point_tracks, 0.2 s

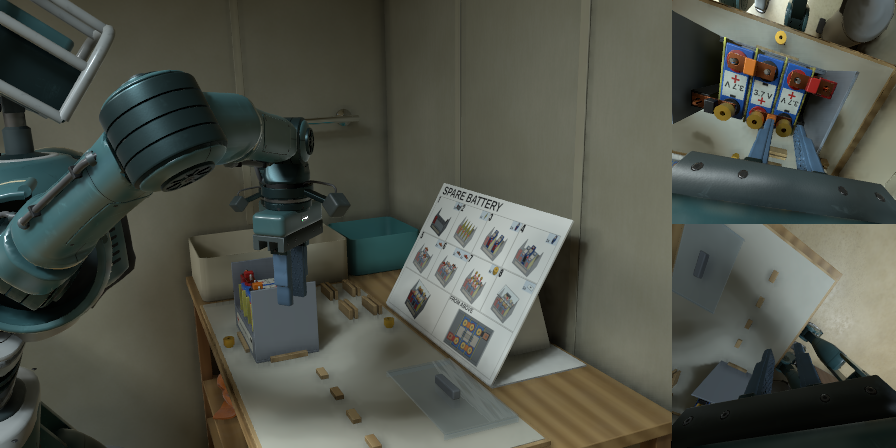R -61 94 859, 3 97 23, -43 22 -88, 28. L -110 76 1243, 4 97 24, -39 -20 90, 28. Base. Camera 1289, -5 -97 -23
0: (287.4, 206.2, 0.831)
1: (299.6, 285.5, 0.880)
2: (282.5, 296.5, 0.838)
10: (276.2, 202.4, 1.214)
11: (276.5, 257.8, 1.265)
12: (283.8, 264.0, 1.221)
base: (0.000, 0.000, 0.000)

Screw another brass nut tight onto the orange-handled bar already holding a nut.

0: (287.4, 206.3, 0.831)
1: (299.6, 285.5, 0.880)
2: (282.6, 296.6, 0.838)
10: (276.2, 202.3, 1.215)
11: (272.1, 259.1, 1.258)
12: (289.0, 262.7, 1.227)
